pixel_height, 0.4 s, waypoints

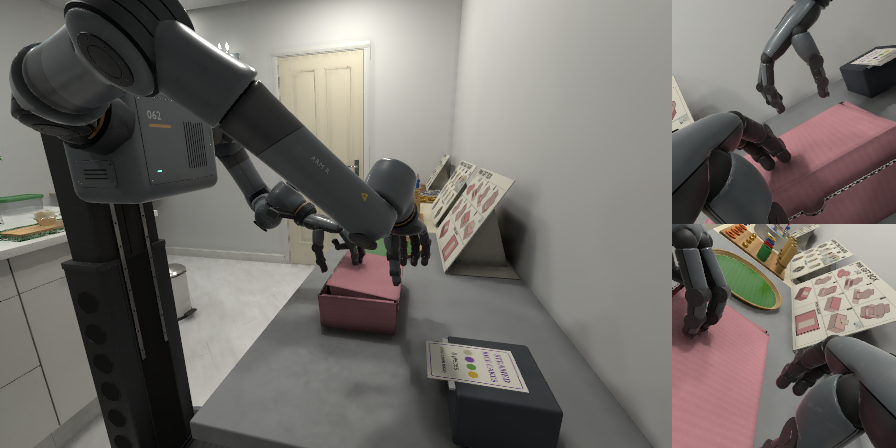R 129 246 577, 8 99 9, 49 -11 87, 61, tips 17 11 126, 27 86 126, 6 91 125, -17 92 121. L 2 274 687, 24 93 -27, -92 31 24, 69, tips 16 -5 124, 27 -88 125, 6 -93 125, -13 -40 67. Base. Camera 362, -1 25 97, 100 2 0

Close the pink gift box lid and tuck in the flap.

R385267137518528488494t500503498i500497499m500492500r500492500 L336268070501500505506t501504500i500495500m500499500r500500499 B500500500
